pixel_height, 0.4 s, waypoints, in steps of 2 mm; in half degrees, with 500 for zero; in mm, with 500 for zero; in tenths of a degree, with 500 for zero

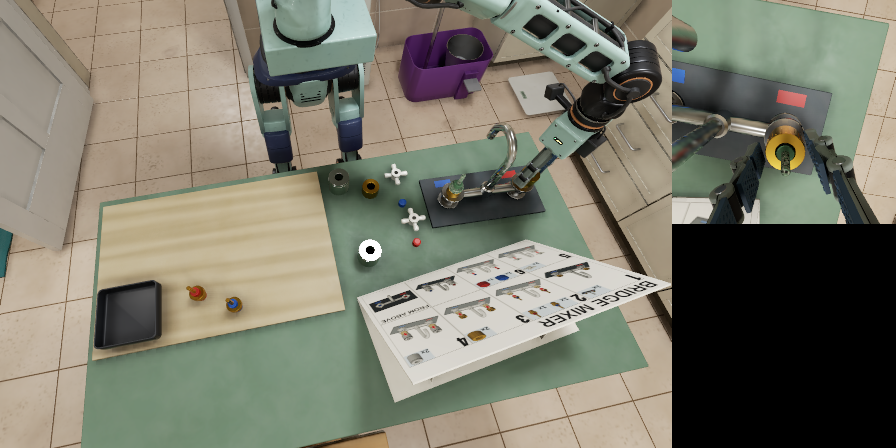R 443 665 413, 0 100 0, 81 0 58, 48. Base. Camera 1639, 1 92 40, 100 -1 0

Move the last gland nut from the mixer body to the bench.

R531172487500595500500 B500500500
